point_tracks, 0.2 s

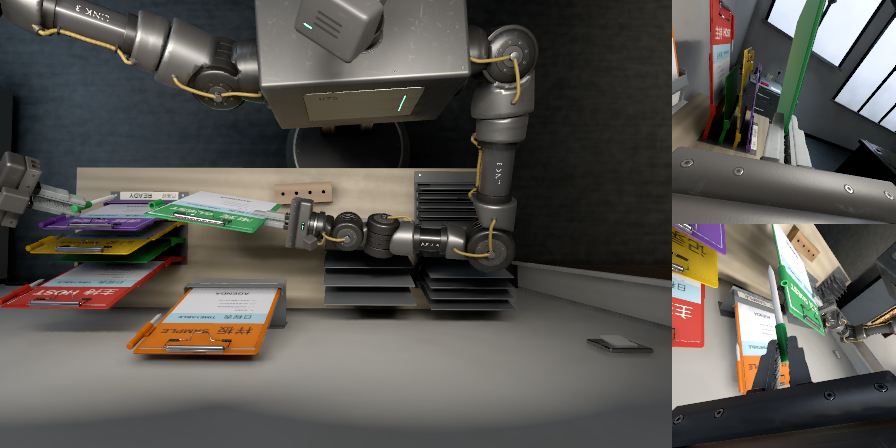R -466 -32 771, 64 24 73, 55 -81 -21, 11. L -178 -17 993, -99 -16 1, 15 -96 -23, 3. Base. Camera 2106, -1 -4 -100
0: (-7.9, 184.4, 0.683)
1: (70.4, 211.9, 0.774)
2: (77.7, 197.7, 0.768)
10: (308.9, 223.8, 0.992)
11: (258.0, 210.6, 0.990)
12: (256.8, 220.4, 0.995)
base: (0.000, 0.000, 0.000)

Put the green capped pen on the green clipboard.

0: (-2.2, 187.2, 0.686)
1: (76.4, 211.8, 0.776)
2: (81.1, 202.7, 0.772)
10: (308.5, 223.5, 0.992)
11: (257.4, 210.9, 0.990)
12: (256.4, 219.3, 0.994)
